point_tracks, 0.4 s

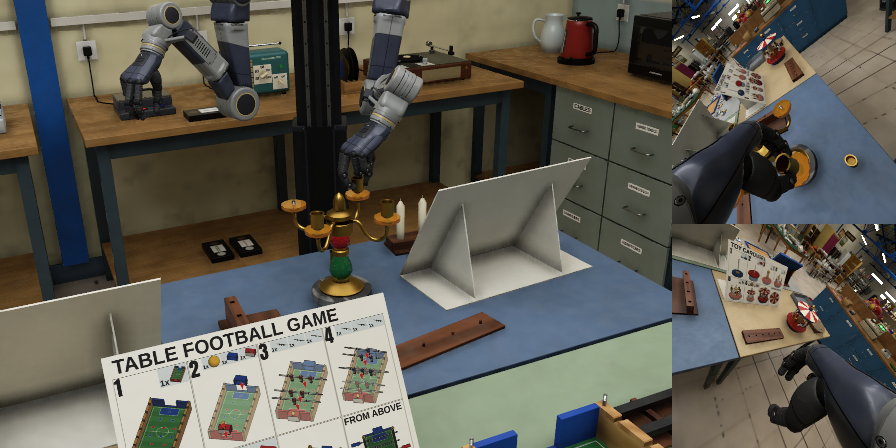R -454 -272 1817, 3 92 39, -47 35 -81, 43, tips 15 17 124, 24 76 125, 7 76 125, -10 41 66, -21 39 59. L 49 -96 1702, 2 92 40, 85 -23 47, 20, tips 15 -29 124, 24 -65 125, 6 -64 125, -10 -43 56, -22 -42 51. Base. Camera 811, -3 -92 -39
0: (140.7, 60.4, 1.770)
1: (155.7, 107.4, 1.842)
2: (138.0, 113.5, 1.791)
3: (0.015, 0.017, 0.124)
4: (0.024, 0.076, 0.125)
5: (0.007, 0.076, 0.125)
6: (-0.010, 0.041, 0.066)
7: (-0.021, 0.039, 0.059)
10: (356.1, 129.3, 1.654)
11: (364.3, 178.9, 1.711)
12: (349.3, 182.4, 1.692)
13: (0.015, -0.029, 0.124)
14: (0.024, -0.065, 0.125)
15: (0.006, -0.064, 0.125)
16: (-0.010, -0.043, 0.056)
17: (-0.022, -0.042, 0.051)
base: (0.000, 0.000, 0.000)

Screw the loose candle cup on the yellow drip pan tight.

0: (140.5, 60.5, 1.770)
1: (155.5, 107.5, 1.842)
2: (137.9, 113.6, 1.791)
3: (0.014, 0.017, 0.124)
7: (-0.021, 0.039, 0.058)
10: (355.7, 129.3, 1.653)
11: (362.0, 180.8, 1.700)
12: (350.9, 180.5, 1.703)
13: (0.016, -0.044, 0.120)
14: (0.023, -0.059, 0.124)
15: (0.006, -0.059, 0.123)
16: (-0.010, -0.044, 0.055)
17: (-0.021, -0.042, 0.051)
